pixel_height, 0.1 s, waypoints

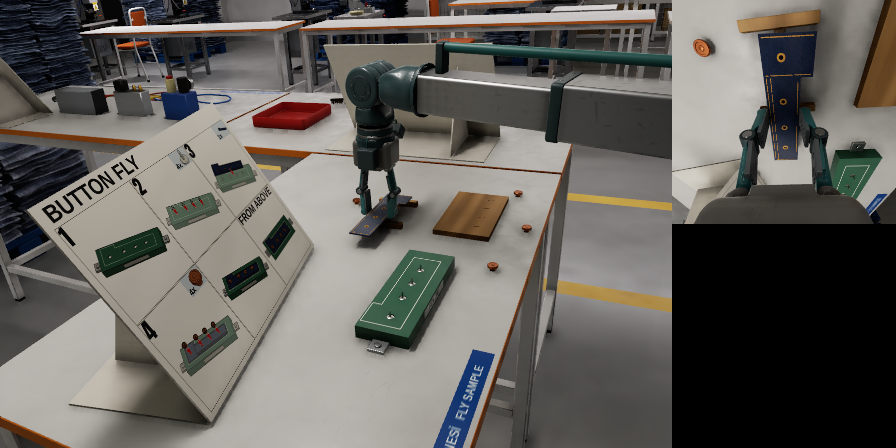R 46 428 935, 0 100 0, 89 0 -46, 39. Base. Camera 468, -4 44 90, 100 8 0

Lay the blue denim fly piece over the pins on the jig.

R380200064500456500491 B500500500
